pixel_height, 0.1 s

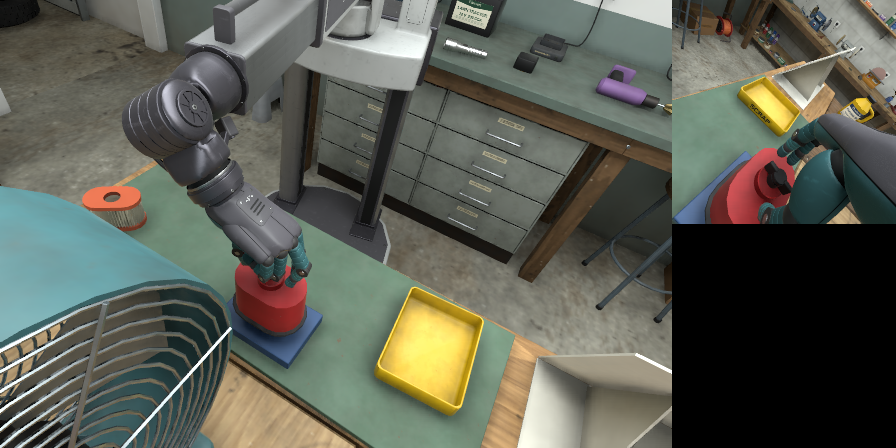R -31 452 352, 0 100 0, 95 0 -33, 54, tips 15 13 122, 24 83 123, 6 82 123, -9 31 78, -18 32 70. Camera 610, 9 71 70, 99 -13 0

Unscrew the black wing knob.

R269266156501519500501t500500501i500500500m500500500r500500500l500500501
